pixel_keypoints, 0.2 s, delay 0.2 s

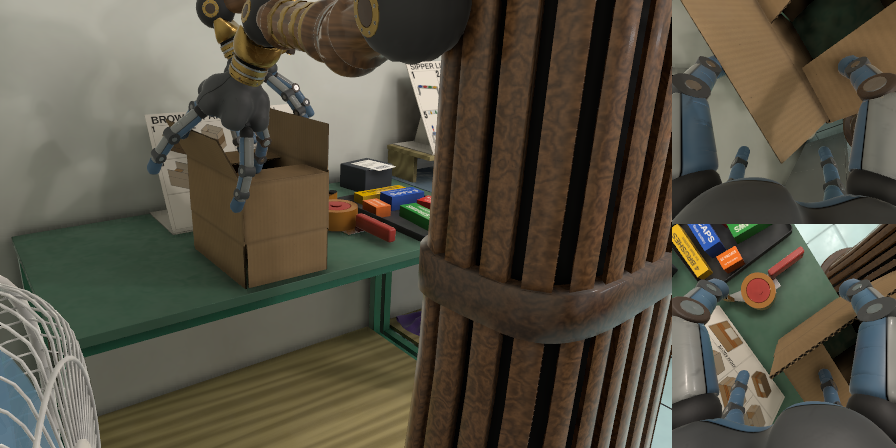R -134 -213 1318, 43 86 28, -65 51 -57, 188, tips 0 -105 179, 105 0 179, 2 102 180, -105 0 179. L -226 -105 1048, -43 75 50, 71 -7 70, 189, tips 0 104 179, 105 -1 179, 0 -104 179, -105 0 179. Base. Camera 1296, 1 -94 -33

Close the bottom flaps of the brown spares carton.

R415285502477334479395388508t500500500i499500500m497504499r501500500 L406322515441415502330398541t500501500i500502500m500500500r500500500 B500500500
